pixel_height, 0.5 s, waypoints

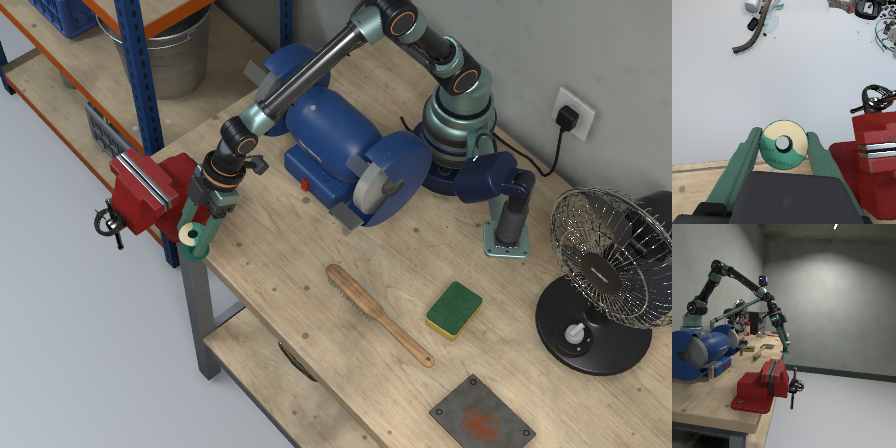R -195 1453 937, -37 90 -23, -53 0 85, 48. Camera 1619, 3 83 55, 100 -3 0

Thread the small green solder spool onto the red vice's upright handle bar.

R123186196500523501496
